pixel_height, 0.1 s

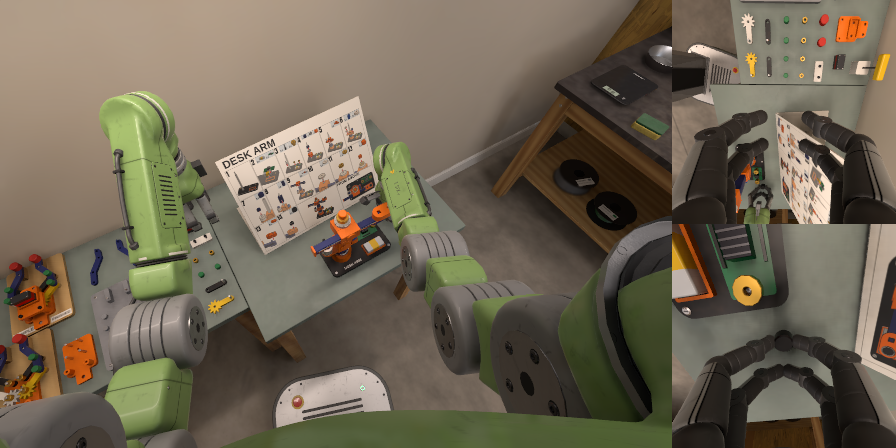R 164 847 522, 12 99 6, -40 0 92, 15, tips 19 -15 146, 18 16 146, -18 5 142, -18 -7 143. L -289 597 367, 0 100 1, -49 0 87, 37, tips 19 27 146, 18 -26 146, -18 -26 146, -18 26 146. Base. Camera 871, 0 87 49, 100 0 0

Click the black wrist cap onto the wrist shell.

R390204062500498500486t500514494i500480492m500490495r500510495 L200210274500500500501t500500500i500500500m500500500r500500500 B500500500
